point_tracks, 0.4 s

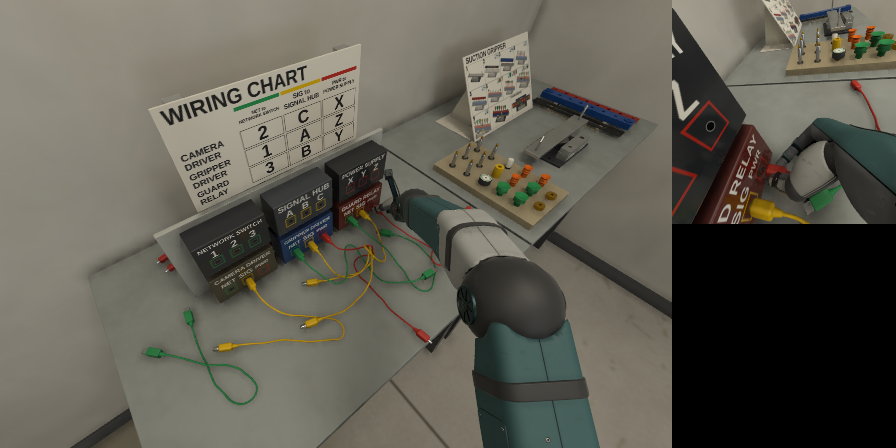R 124 -43 902, -62 11 78, 77 -12 63, 2, tips 15 34 124, 16 58 125, 7 45 63. Base. Head 53 49. Camera 698, 0 -66 -75
0: (411.9, 201.2, 0.809)
1: (375.3, 208.4, 0.895)
2: (380.6, 207.7, 0.909)
3: (0.015, 0.034, 0.124)
4: (0.016, 0.058, 0.125)
5: (0.007, 0.045, 0.063)
base: (0.000, 0.000, 0.000)
head: (0.918, 0.849)

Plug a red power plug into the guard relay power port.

0: (410.9, 200.8, 0.810)
1: (374.8, 208.0, 0.897)
2: (379.5, 207.4, 0.910)
3: (0.021, 0.069, 0.106)
4: (0.024, 0.023, 0.105)
5: (0.006, 0.045, 0.063)
